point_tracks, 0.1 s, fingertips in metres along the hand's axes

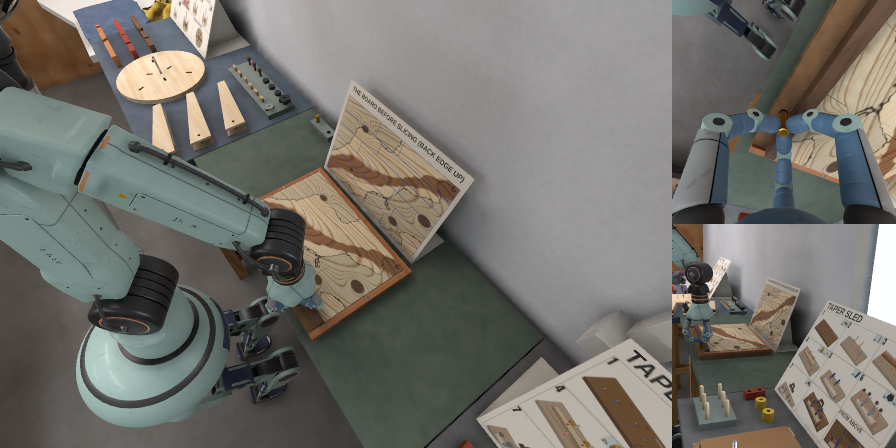R -81 159 672, 1 53 85, 83 -47 29, 8, tips 0 -13 132, 10 5 133, -9 5 133. Base. Camera 693, 0 -54 -84
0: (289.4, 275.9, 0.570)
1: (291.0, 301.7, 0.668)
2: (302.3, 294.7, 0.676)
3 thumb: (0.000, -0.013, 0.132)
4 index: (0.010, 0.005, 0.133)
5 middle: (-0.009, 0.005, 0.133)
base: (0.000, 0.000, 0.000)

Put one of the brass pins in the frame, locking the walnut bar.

0: (289.5, 276.5, 0.573)
1: (292.7, 301.1, 0.672)
2: (300.8, 296.0, 0.678)
3 thumb: (0.000, -0.010, 0.130)
4 index: (0.005, 0.003, 0.129)
5 middle: (-0.004, 0.002, 0.129)
